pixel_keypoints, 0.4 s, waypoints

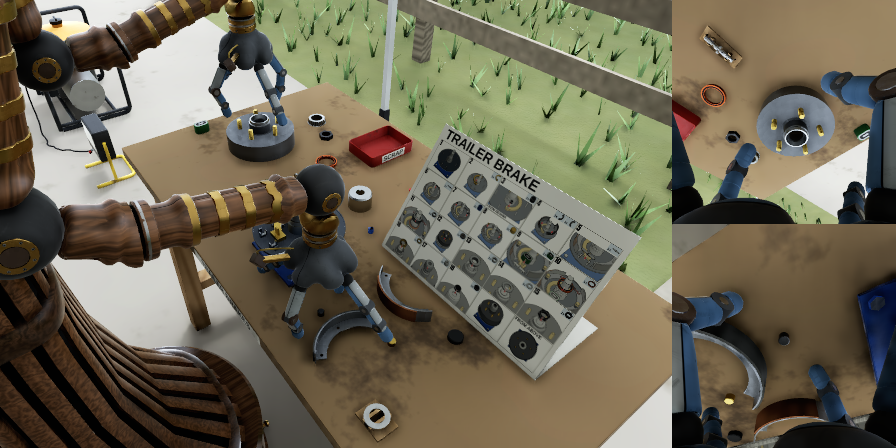R -29 158 982, -1 75 66, 57 -54 62, 112, tips 0 -71 179, 146 0 157, 0 60 179, -146 0 158. L -206 -298 1239, 0 75 66, -81 39 -44, 113, tips 0 66 179, 146 0 158, 0 -66 179, -144 0 159. Base. Camera 797, 0 -75 -66

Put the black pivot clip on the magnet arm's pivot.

R482556502469644514498598490t500519499i500500500m500479490r500500500 L410247500390330499440305501t500500500i500500500m500500500r498500498 B500500500
